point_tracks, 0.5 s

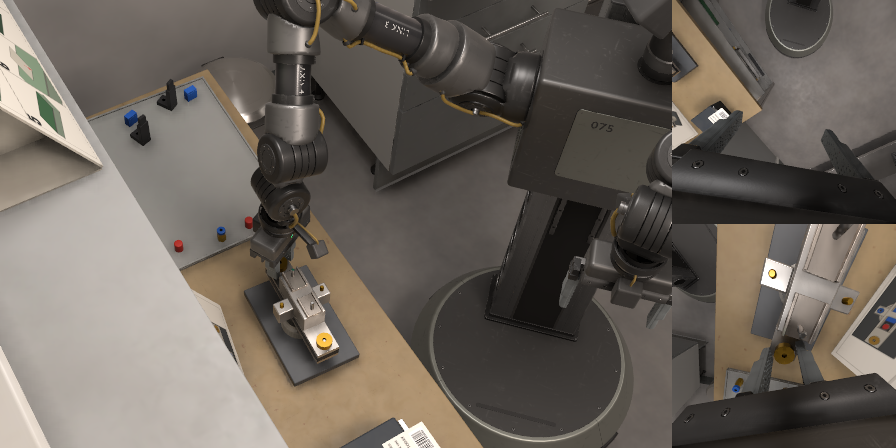R -94 65 1670, -5 57 82, -52 69 -50, 33. L 376 116 1357, -5 57 82, 97 24 -11, 110. Base. Camera 1502, 5 -57 -82
0: (279.5, 221.4, 1.571)
1: (288.0, 250.4, 1.683)
2: (271.0, 272.6, 1.656)
10: (633.6, 260.0, 1.259)
11: (654.8, 318.5, 1.350)
12: (561.1, 295.4, 1.364)
base: (0.000, 0.000, 0.000)

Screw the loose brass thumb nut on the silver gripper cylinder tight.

0: (279.0, 221.5, 1.570)
1: (280.1, 253.5, 1.678)
2: (278.2, 269.4, 1.660)
10: (633.6, 260.2, 1.259)
11: (654.8, 318.7, 1.350)
12: (561.0, 295.6, 1.364)
